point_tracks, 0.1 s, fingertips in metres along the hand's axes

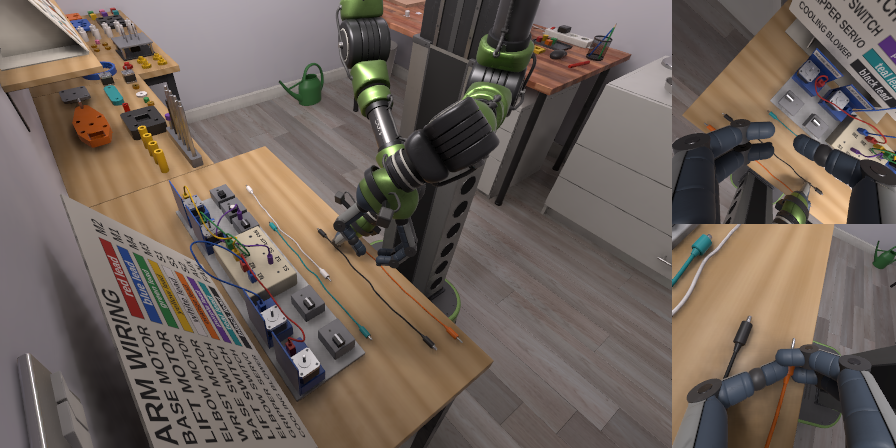R 13 12 989, -40 18 90, 54 -75 38, 0, tips 0 -5 126, 12 1 126, -12 14 131. L 55 55 627, -18 85 49, -95 -28 14, 17, tips 0 18 130, 12 -17 130, -12 -16 130. Base. Camera 1502, 2 -72 -70
0: (361.9, 218.9, 0.881)
1: (338.0, 230.6, 0.985)
2: (342.2, 224.7, 0.993)
3 thumb: (0.000, -0.005, 0.126)
4 index: (0.012, 0.001, 0.126)
5 middle: (-0.012, 0.014, 0.131)
10: (387.6, 190.6, 0.568)
11: (357.9, 253.8, 0.629)
12: (380.2, 260.6, 0.624)
13 thumb: (0.000, 0.018, 0.130)
14 index: (0.012, -0.017, 0.130)
15 middle: (-0.012, -0.016, 0.130)
base: (0.000, 0.000, 0.000)

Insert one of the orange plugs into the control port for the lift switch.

0: (361.9, 219.2, 0.882)
1: (338.0, 230.9, 0.986)
2: (342.2, 224.9, 0.994)
3 thumb: (0.000, 0.006, 0.119)
4 index: (0.012, -0.004, 0.123)
5 middle: (-0.012, -0.003, 0.122)
10: (387.5, 190.6, 0.568)
11: (357.8, 253.8, 0.629)
12: (380.3, 260.7, 0.624)
15 middle: (-0.012, -0.017, 0.130)
